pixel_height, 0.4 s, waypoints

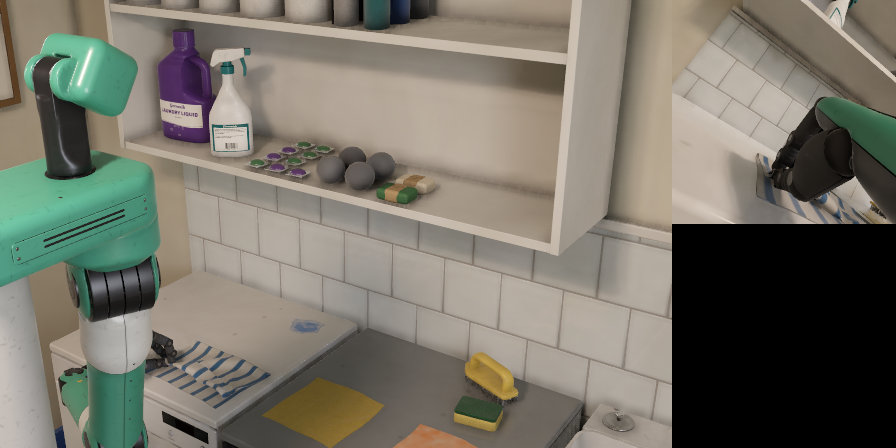R -438 1099 1826, 49 64 59, 41 -77 49, 0, tips 21 48 153, 30 63 155, 7 61 155. Camera 1124, -1 38 93, 100 1 0

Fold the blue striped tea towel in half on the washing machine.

R164356028500500500500t502515493i499494495m500503498
